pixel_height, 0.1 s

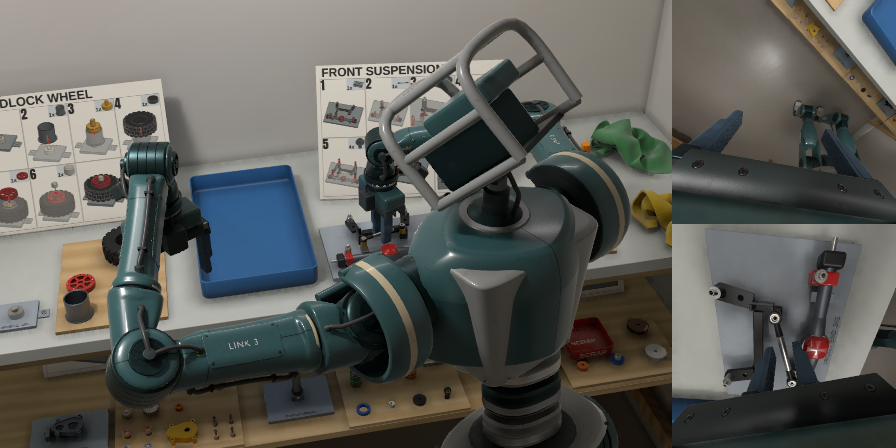R 55 1164 1600, 0 100 0, 47 0 -88, 24. L -283 905 1139, 0 100 0, 79 0 62, 110. Base. Camera 1213, -2 58 81, 100 3 0

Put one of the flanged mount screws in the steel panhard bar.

R381231052 B500500500
